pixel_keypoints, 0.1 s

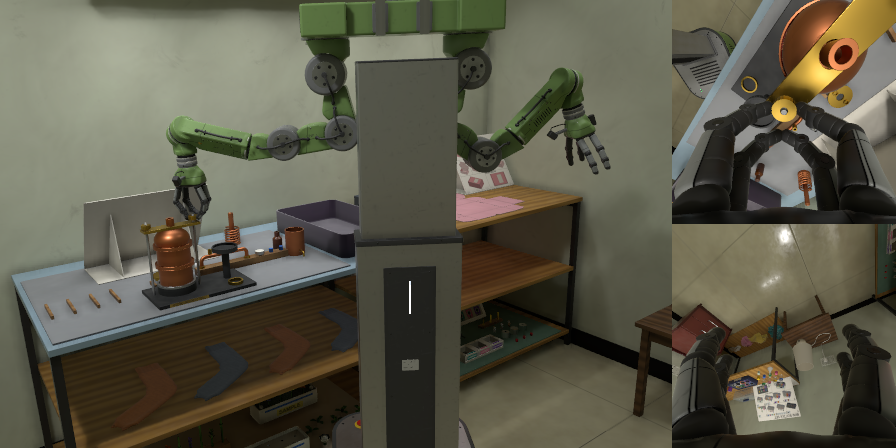R 750 -180 1772, 37 89 28, -9 -26 96, 126, tips 18 -74 147, 18 74 147, -18 74 147, -18 -74 147. L -430 -32 1824, 9 95 29, -96 0 27, 22, tips 19 18 146, 18 -19 146, -18 -7 146, -18 3 146. Base. Camera 1454, -4 -96 -26

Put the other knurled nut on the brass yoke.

R739352500t500500500i500500500m500500500r500500500 L356426500360483500365484496t500489496i499515495m500516492r500484491 B500500500
